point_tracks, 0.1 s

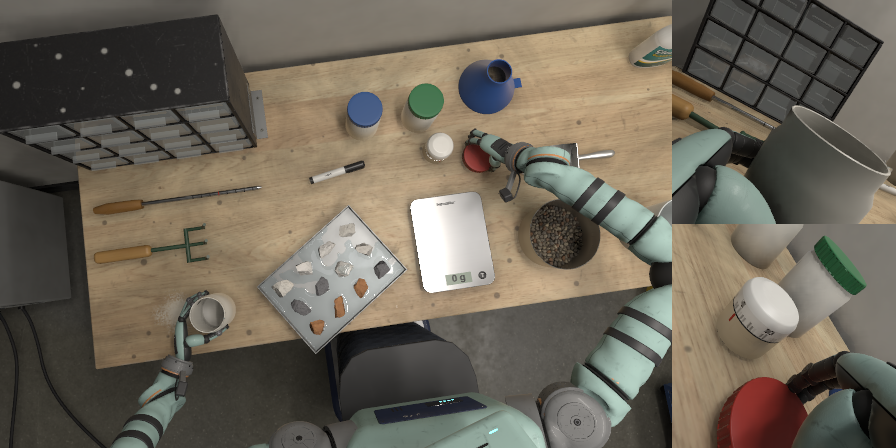R 338 -160 1046, -1 10 99, -60 -80 7, 68, tips 11 0 105, 17 80 105, 3 80 105. L -263 192 967, 81 -49 32, 54 84 -8, 70, tips 12 -2 104, 18 -86 105, 3 -84 105. Camera 1047, 1 -10 -99
0: (498.5, 140.1, 0.927)
1: (490.9, 169.3, 1.043)
2: (467.6, 140.0, 1.049)
3: (0.011, 0.000, 0.105)
4: (0.017, 0.080, 0.105)
5: (0.003, 0.080, 0.105)
10: (162.1, 343.6, 0.929)
11: (224.6, 329.6, 0.963)
12: (203.3, 294.2, 0.971)
13: (0.012, -0.002, 0.104)
14: (0.018, -0.086, 0.105)
15: (0.003, -0.084, 0.105)

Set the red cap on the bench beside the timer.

0: (496.7, 141.5, 0.937)
1: (487.4, 167.7, 1.054)
2: (468.3, 143.6, 1.059)
3: (0.013, 0.034, 0.102)
4: (0.017, 0.056, 0.105)
5: (0.004, 0.067, 0.104)
10: (164.3, 342.5, 0.941)
11: (224.2, 325.9, 0.977)
12: (206.7, 296.7, 0.983)
13: (0.015, -0.043, 0.095)
14: (0.017, -0.066, 0.108)
15: (0.004, -0.068, 0.105)
